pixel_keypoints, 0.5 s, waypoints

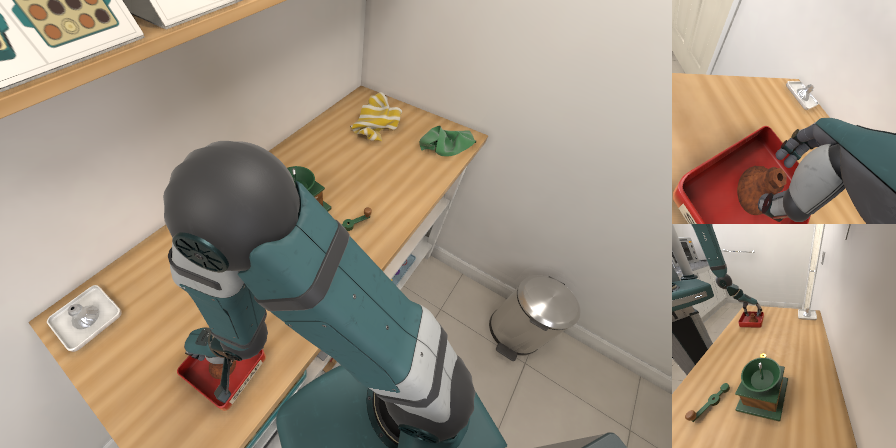R -264 291 721, 0 62 78, -94 -27 21, 47, tips 15 16 124, 24 78 125, 6 78 125. Camera 803, 0 -62 -78

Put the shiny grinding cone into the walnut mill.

R336641403369682423338662416t500497500i500503500m500503500
